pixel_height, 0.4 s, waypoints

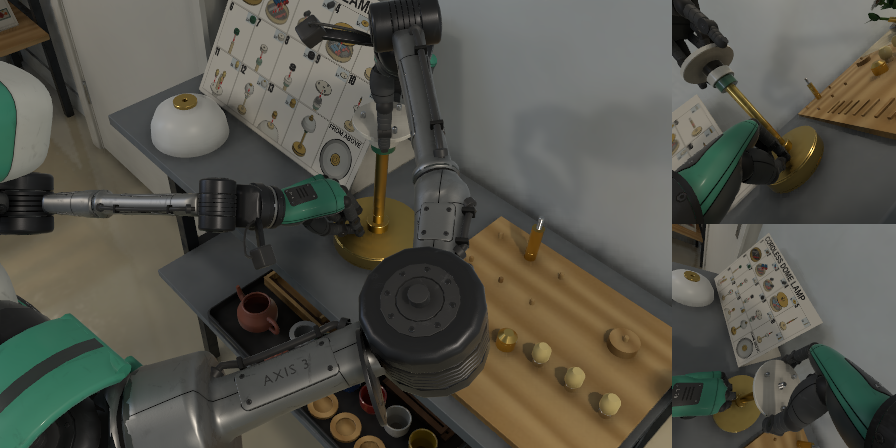R 72 552 751, 1 100 -1, 12 1 99, 83, tips 15 -3 124, 23 97 127, 7 95 125, -10 43 56, -22 42 51. L 29 749 730, 48 86 20, -79 51 -33, 0, tips 9 -54 119, 16 -58 127, 6 -44 70, -10 -42 61, -21 -40 56. Base. Camera 770, 1 71 71, 100 -1 0

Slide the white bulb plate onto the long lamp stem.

R389103240500499500505t500496500i500501500m500506500r500499500l500500500 L350242000498499504501t506506504i502516495m500501500r500500499l500500499 B500500500
